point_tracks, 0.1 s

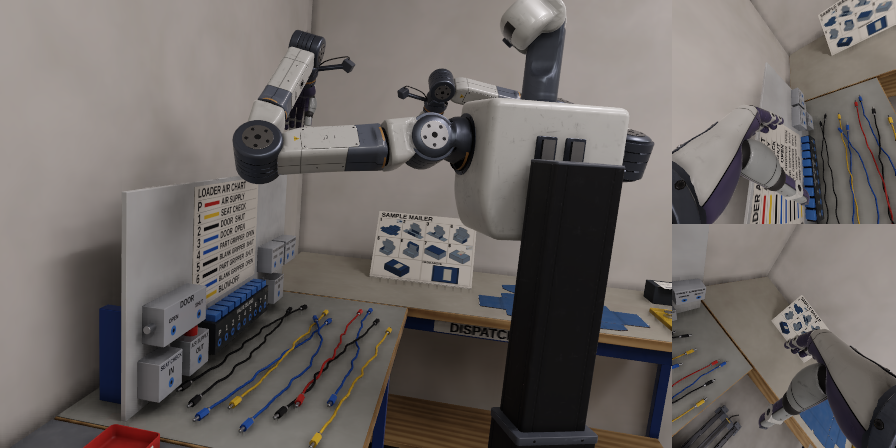R 243 -202 1579, -7 98 16, -15 -17 97, 96, tips 15 -12 123, 21 106 124, 4 106 125, -13 107 122, -28 104 102. L -80 -224 1348, -7 98 16, 15 17 -97, 96, tips 15 12 123, 21 -106 124, 4 -106 125, -13 -107 122, -28 -104 102. Base. Camera 574, 7 -98 -16
0: (420.9, 113.4, 1.559)
1: (423.3, 155.6, 1.522)
2: (411.4, 153.9, 1.635)
3: (0.015, -0.012, 0.123)
4: (0.021, 0.106, 0.124)
5: (0.004, 0.106, 0.125)
6: (-0.013, 0.107, 0.122)
7: (-0.028, 0.104, 0.102)
10: (306.1, 85.7, 1.329)
11: (305.6, 134.6, 1.292)
12: (301.3, 134.2, 1.405)
13: (0.015, 0.012, 0.123)
14: (0.021, -0.106, 0.124)
15: (0.004, -0.106, 0.125)
16: (-0.013, -0.107, 0.122)
17: (-0.028, -0.104, 0.102)
base: (0.000, 0.000, 0.000)

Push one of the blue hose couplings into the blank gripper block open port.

0: (421.3, 113.3, 1.558)
1: (423.6, 155.4, 1.521)
2: (411.7, 153.7, 1.634)
10: (306.5, 85.6, 1.328)
11: (306.0, 134.5, 1.291)
12: (301.6, 134.1, 1.404)
base: (0.059, -0.025, 0.068)
